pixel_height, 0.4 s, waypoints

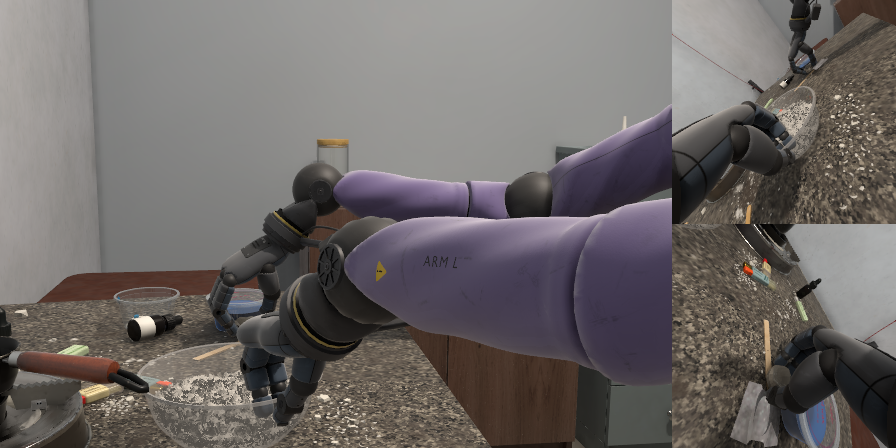R -120 270 930, -7 98 18, -94 0 -34, 26, tips 16 18 106, 26 59 107, 7 59 107. L -48 245 585, -16 97 20, 60 26 -76, 0, tips 17 -36 105, 26 -50 106, 7 -50 106. Camera 295, 0 15 99, 100 0 0

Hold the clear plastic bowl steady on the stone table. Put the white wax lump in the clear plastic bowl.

R245306052500500500485t501505499i500497499m500499500 L279405051t500491497i500507497m500503499
